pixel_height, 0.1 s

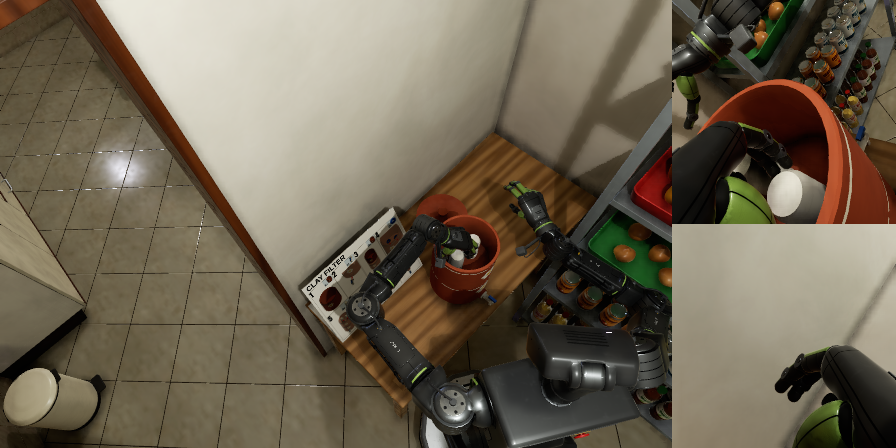R 399 1328 775, -30 58 76, -21 -82 54, 55, tips 15 12 125, 24 82 126, 6 82 125, -10 40 66, -21 39 60. L 211 1369 597, -1 100 0, -99 -1 -11, 56, tips 15 -11 124, 23 -82 126, 6 -82 125, -10 -40 61, -22 -40 56. Base. Camera 1645, -11 88 47, 99 13 0

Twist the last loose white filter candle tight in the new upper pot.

R510196318500500500501t500499500i500500500m500499500l500500500 L456255278501455499499t500500500i500500500r499499502l501501503 B500500500
